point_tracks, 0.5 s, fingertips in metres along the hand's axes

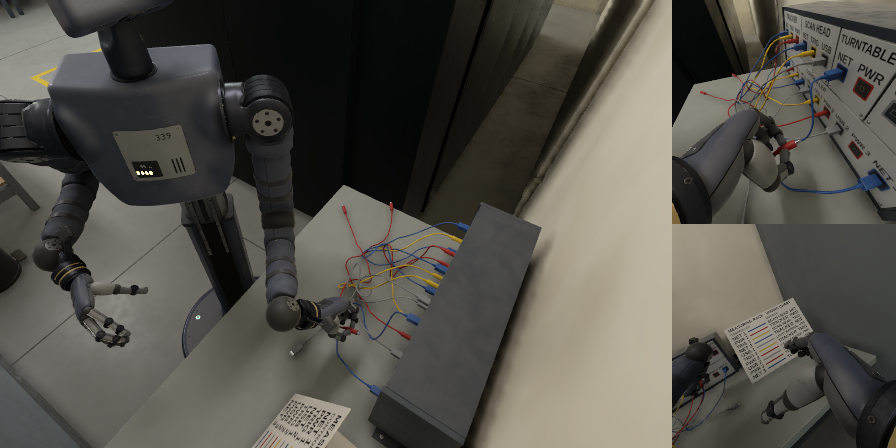R -434 188 784, 87 33 36, 8 63 -77, 96, tips 15 -12 123, 21 106 124, 4 106 125, -13 107 122, -28 104 102. L 37 266 908, 42 75 51, -52 66 -55, 0, tips 18 -36 106, 19 -56 108, 7 -46 62, -10 -44 56, -22 -42 51. Base. Camera 979, 3 -64 -77
0: (68.9, 296.1, 0.741)
1: (141.3, 289.6, 0.829)
2: (122.5, 333.9, 0.739)
3 thumb: (0.015, -0.012, 0.123)
4 index: (0.021, 0.106, 0.124)
5 middle: (0.004, 0.106, 0.125)
6 ring: (-0.013, 0.107, 0.122)
7 little: (-0.028, 0.104, 0.102)
10: (329.4, 298.9, 0.848)
11: (348.0, 333.6, 0.903)
12: (352.0, 327.0, 0.914)
13 thumb: (0.018, -0.036, 0.106)
14 index: (0.019, -0.056, 0.108)
15 middle: (0.007, -0.046, 0.062)
16 ring: (-0.010, -0.044, 0.056)
17 little: (-0.022, -0.042, 0.051)
base: (0.000, 0.000, 0.000)

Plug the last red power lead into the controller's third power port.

0: (69.3, 296.2, 0.741)
1: (141.7, 289.7, 0.829)
2: (122.9, 334.0, 0.739)
10: (349.6, 333.4, 0.862)
11: (366.3, 364.8, 0.920)
12: (369.8, 357.9, 0.931)
13 thumb: (0.021, -0.058, 0.091)
14 index: (0.024, -0.034, 0.091)
16 ring: (-0.011, -0.044, 0.055)
